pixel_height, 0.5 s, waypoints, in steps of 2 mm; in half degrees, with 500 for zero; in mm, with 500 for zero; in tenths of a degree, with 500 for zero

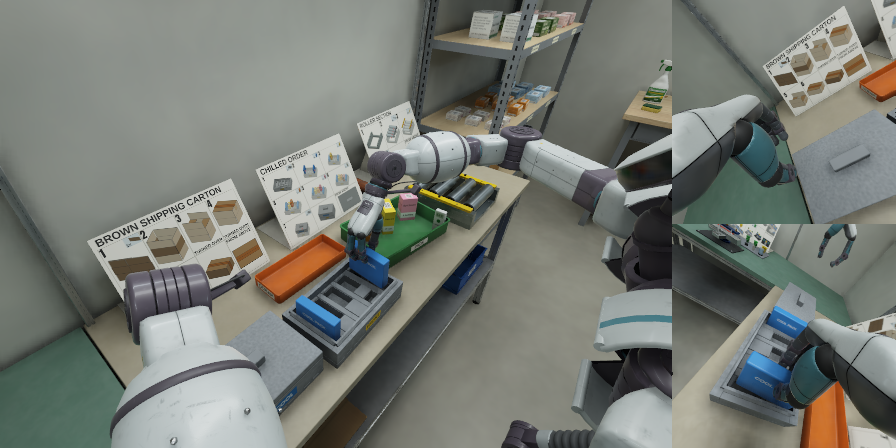R 91 671 770, 6 100 -3, -68 2 -73, 21, tips 21 31 153, 31 73 155, 6 73 155. L -267 546 372, 0 100 0, 77 0 -64, 48, tips 21 -24 153, 30 -92 155, 6 -92 155. Base. Camera 1671, 1 59 81, 100 -1 0

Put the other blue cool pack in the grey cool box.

R365253498500500500485t505539486i499476490m501488494 L178347563500500500501t500500500i500500500m500500500 B500500500
